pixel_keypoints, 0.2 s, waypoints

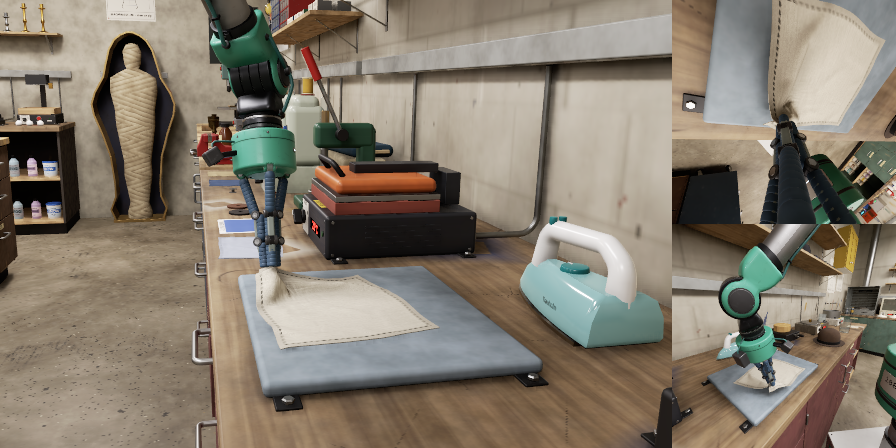R -101 56 972, 7 99 -12, 97 -10 -23, 4. Camera 336, 1 -98 -21

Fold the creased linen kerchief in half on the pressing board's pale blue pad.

R437425443431543473444543474
